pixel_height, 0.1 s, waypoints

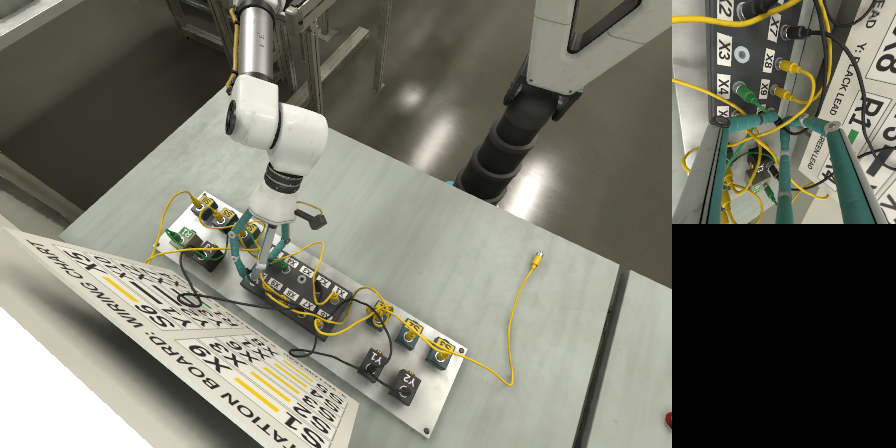R -176 605 202, -38 78 -50, -64 -61 -46, 8, tips 0 -17 200, 2 3 199, -8 7 199. Base. Camera 688, -2 89 46, 100 2 0

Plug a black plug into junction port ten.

R249273081501500500492t500507500i497496498m495496500 B500500500
